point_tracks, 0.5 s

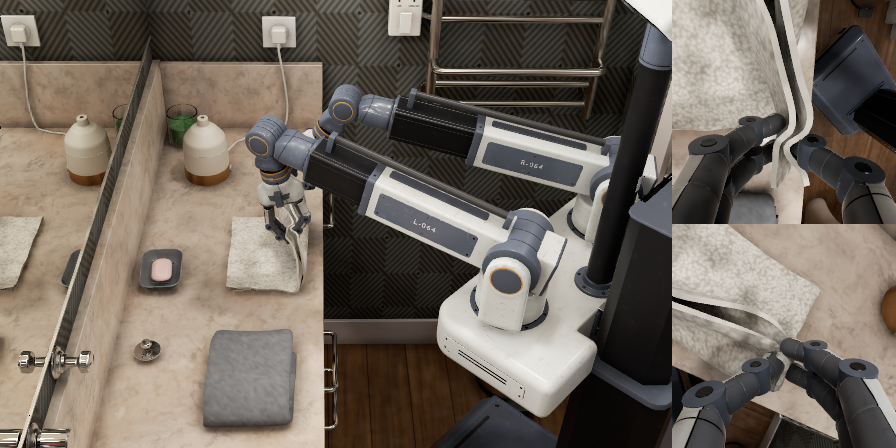R -97 -89 1965, -48 65 59, -51 -75 42, 0, tips 0 -8 146, 12 5 147, -12 7 147. L -94 19 1840, 16 77 62, 99 -12 -11, 0, tips 0 9 146, 12 -7 147, -12 -6 147. Camera 1308, 1 -78 -63
0: (316.8, 145.3, 1.894)
1: (293.9, 186.3, 1.960)
2: (289.6, 179.7, 1.969)
3: (0.000, -0.008, 0.146)
4: (0.012, 0.005, 0.147)
5: (-0.012, 0.007, 0.147)
10: (278.5, 186.6, 1.765)
11: (294.6, 231.5, 1.839)
12: (285.3, 232.5, 1.841)
13: (0.000, 0.009, 0.146)
14: (0.012, -0.007, 0.147)
15: (-0.012, -0.006, 0.147)

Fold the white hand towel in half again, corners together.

0: (318.9, 145.5, 1.895)
1: (296.2, 186.6, 1.961)
2: (291.8, 180.1, 1.970)
3: (0.000, 0.024, 0.125)
4: (0.012, -0.020, 0.132)
5: (-0.012, -0.020, 0.132)
10: (281.4, 187.3, 1.767)
11: (297.7, 232.0, 1.840)
12: (288.3, 233.1, 1.842)
13: (0.000, -0.025, 0.124)
14: (0.012, 0.020, 0.132)
15: (-0.012, 0.020, 0.132)
